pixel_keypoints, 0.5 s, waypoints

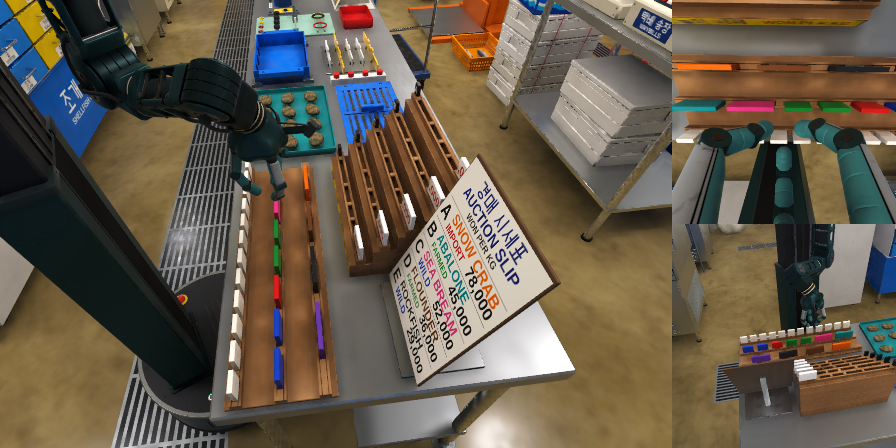R -128 -70 683, 3 66 75, -39 70 -60, 28, tips 0 -22 152, 19 11 153, -19 11 153. Base. Camera 1411, -3 -66 -75

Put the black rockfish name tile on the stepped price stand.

R474469456485526460473558450t500500500i500500500m500500500
